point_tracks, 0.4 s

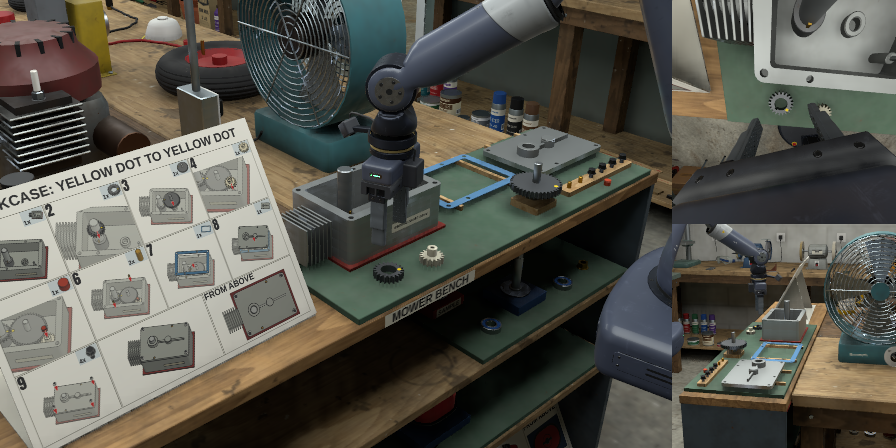R 81 2 1161, 1 88 48, 45 -43 78, 68. Base. Camera 653, 0 -88 -48
0: (390.9, 151.3, 1.104)
1: (376.6, 237.5, 1.127)
2: (399.9, 212.3, 1.196)
base: (0.000, 0.000, 0.000)

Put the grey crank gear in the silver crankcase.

0: (390.6, 163.0, 1.105)
1: (376.7, 248.9, 1.128)
2: (399.0, 222.9, 1.198)
